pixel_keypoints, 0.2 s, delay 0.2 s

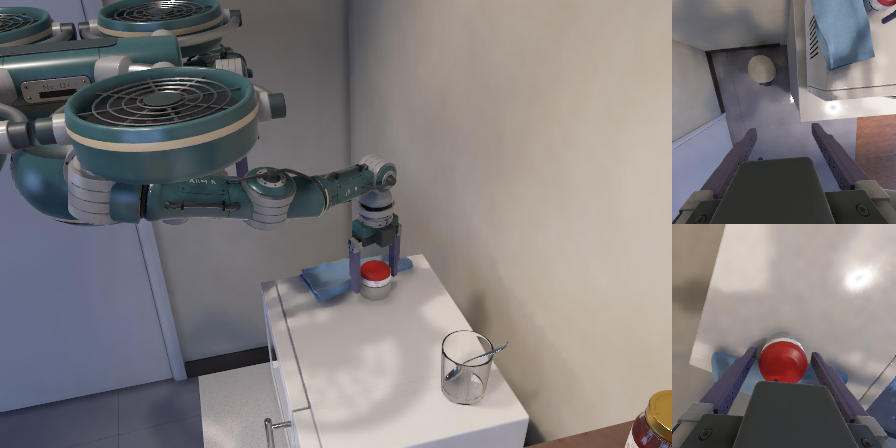R 76 106 1185, 2 85 53, -83 32 -47, 80. L -191 -85 1251, 3 84 54, 25 51 -82, 80. Camera 761, -3 -84 -53

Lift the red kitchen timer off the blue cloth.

R538511507551577500524595513 L401357500
